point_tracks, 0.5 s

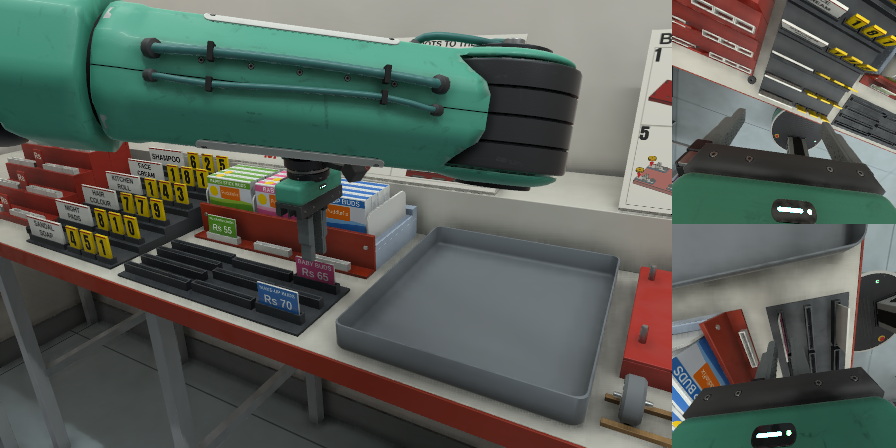R -34 39 789, 5 92 38, -53 35 -77, 20. L -577 -232 980, 5 93 37, 94 8 -32, 110. Base. Camera 1226, -5 -93 -38
0: (307.7, 174.8, 0.743)
1: (320.1, 243.4, 0.804)
2: (305.8, 253.1, 0.774)
10: (21.8, 38.7, 0.935)
11: (65.0, 104.2, 0.959)
12: (14.5, 104.0, 1.001)
base: (0.000, 0.000, 0.000)

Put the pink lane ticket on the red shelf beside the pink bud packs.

0: (308.4, 179.8, 0.746)
1: (320.8, 247.4, 0.808)
2: (306.4, 257.6, 0.777)
10: (21.7, 38.7, 0.935)
11: (64.9, 104.2, 0.959)
12: (14.4, 104.0, 1.001)
